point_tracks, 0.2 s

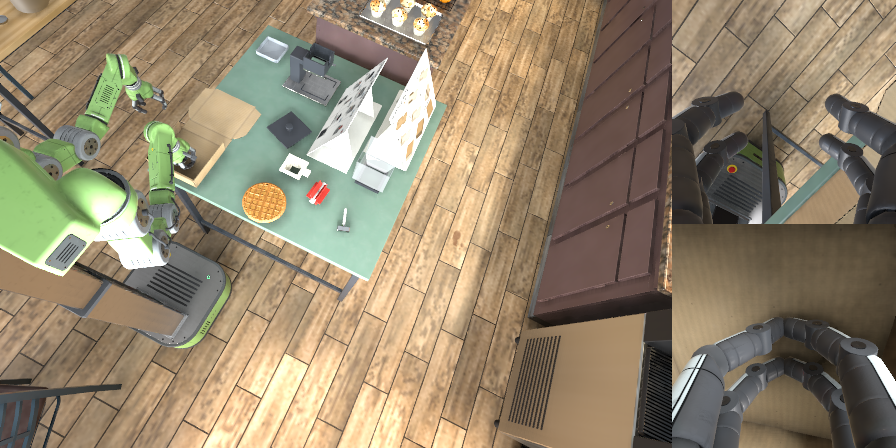R -607 -261 1430, -2 18 98, -42 89 -17, 0, tips 19 -4 146, 18 5 145, -18 4 145, -18 -5 146. L -766 -499 1459, -3 20 98, 97 -23 8, 62, tips 18 39 147, 18 -39 147, -18 -39 147, -18 39 147. Base. Camera 2064, 11 -37 -92
0: (174.9, 148.1, 1.312)
1: (188.6, 157.4, 1.432)
2: (186.2, 161.6, 1.428)
3: (0.019, -0.004, 0.146)
4: (0.018, 0.005, 0.145)
5: (-0.018, 0.004, 0.145)
6: (-0.018, -0.005, 0.146)
10: (137.3, 87.5, 1.341)
11: (162.2, 102.2, 1.462)
12: (142.5, 106.2, 1.456)
13: (0.018, 0.039, 0.147)
14: (0.018, -0.039, 0.147)
15: (-0.018, -0.039, 0.147)
16: (-0.018, 0.039, 0.147)
base: (0.000, 0.000, 0.000)

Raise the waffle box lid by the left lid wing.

0: (176.2, 150.1, 1.325)
1: (189.6, 159.5, 1.445)
2: (187.2, 163.7, 1.441)
3: (0.019, 0.021, 0.130)
4: (0.018, -0.030, 0.121)
5: (-0.018, -0.030, 0.121)
6: (-0.018, 0.031, 0.121)
10: (139.8, 85.8, 1.367)
11: (165.2, 100.3, 1.487)
12: (144.4, 103.0, 1.483)
13: (0.018, 0.044, 0.147)
14: (0.018, -0.044, 0.147)
15: (-0.018, -0.044, 0.147)
16: (-0.018, 0.044, 0.147)
